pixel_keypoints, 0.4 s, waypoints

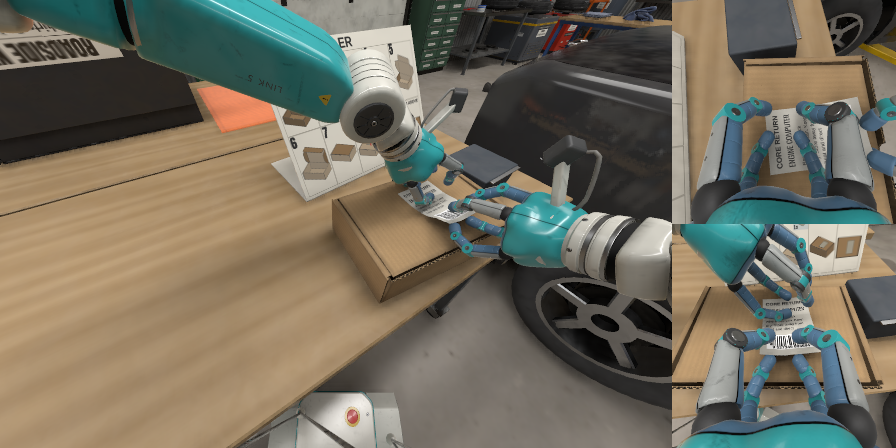R 193 -14 334, -37 -24 89, 79 43 45, 32, tips 0 -22 123, 21 0 123, 0 23 123, -23 0 122. L 168 -75 398, 62 28 73, 76 1 -65, 39, tips 0 27 123, 26 0 123, 0 -25 123, -25 0 123. Base. Head 0 48. Camera 1149, 0 -67 -74

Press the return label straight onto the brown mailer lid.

R809556353656488391676517414t500494500i507500500m500505500r494500500 L566386502612436495574442508t500500500i500500500m500493502r491500502 B500500500
